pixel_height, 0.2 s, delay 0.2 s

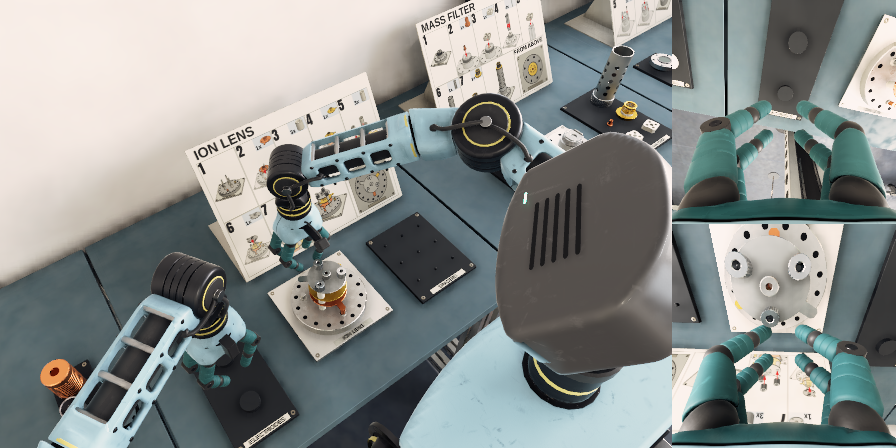R -95 780 567, 1 100 -1, -80 0 -60, 24, tips 18 -20 131, 19 19 131, -19 20 131, -19 -20 131. L -197 728 327, 0 100 0, 67 0 74, 25, tips 19 21 131, 19 -21 131, -19 -20 131, -19 20 131. Base. Camera 892, -3 77 63, 100 4 0

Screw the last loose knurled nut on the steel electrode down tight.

R307259114501430501501t500501500i500500500m500500500r500501500 L226362164500500500499t500500500i500500500m500500500r500500500 B500500500
